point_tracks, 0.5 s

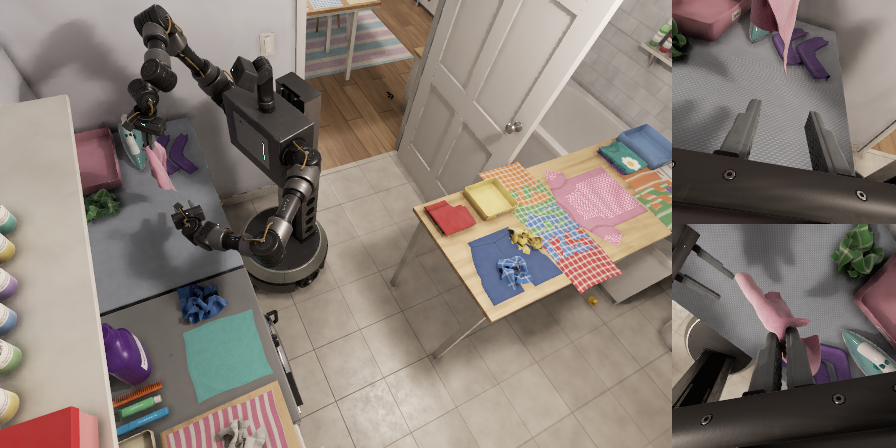R -666 -282 1357, -27 62 73, -96 -27 -13, 7. L -610 -74 1517, -50 -51 70, 86 -37 35, 44. Base. Camera 2238, 9 -56 -83
0: (145.2, 116.2, 1.269)
1: (152.3, 145.1, 1.359)
2: (144.7, 142.9, 1.356)
10: (189.1, 219.6, 1.433)
11: (190.2, 201.7, 1.528)
12: (174.0, 207.4, 1.506)
base: (0.000, 0.000, 0.000)

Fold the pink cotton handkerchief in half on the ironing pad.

0: (145.2, 116.1, 1.269)
1: (152.2, 145.1, 1.359)
2: (144.7, 142.9, 1.356)
